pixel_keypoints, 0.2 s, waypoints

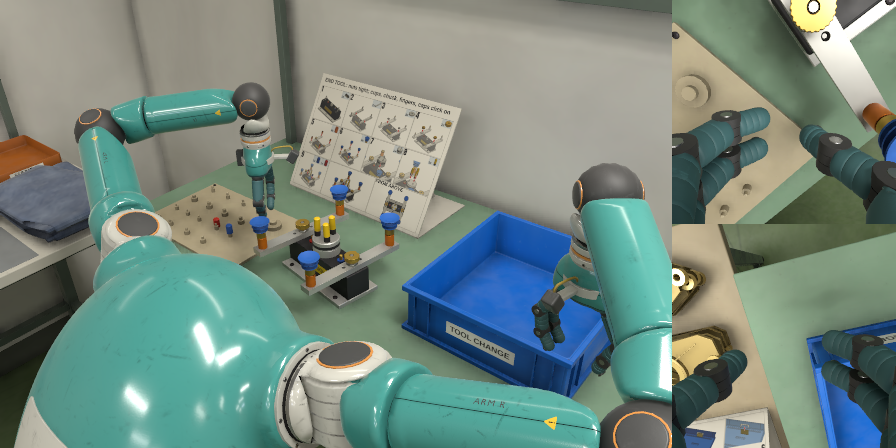R 317 167 835, 5 85 52, -61 -39 69, 51, tips 0 -34 145, 12 34 147, -12 34 147. L -152 -35 1329, 4 85 53, -4 53 -85, 20, tips 0 19 145, 12 -18 147, -12 -18 146. Camera 774, -4 -85 -52

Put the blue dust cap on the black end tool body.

R751577501762709499713665503t500500500i500500500m500500500 L403401532409481532411470528t500500500i500500500m500500500
